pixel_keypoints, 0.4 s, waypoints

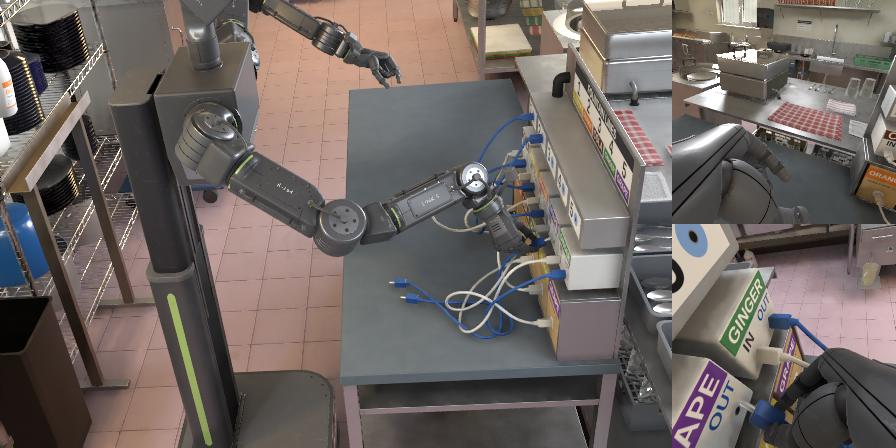R 415 41 1650, 78 29 55, 1 87 -49, 5, tips 11 26 105, 13 49 105, 6 37 53, -8 36 47, -18 35 43. L 148 -373 2067, 50 86 -9, -78 40 -48, 15, tips 13 -20 104, 13 -59 105, 5 -36 63, -8 -34 55, -18 -33 50. Base. Camera 1178, -9 -83 -55

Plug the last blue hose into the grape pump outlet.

R657503500695522499696533501t505529487i506473485m500500500r500500500l501499501 L532230500551289501559285499t501500500i500500500m500500500r500500500l500500500 B500500500
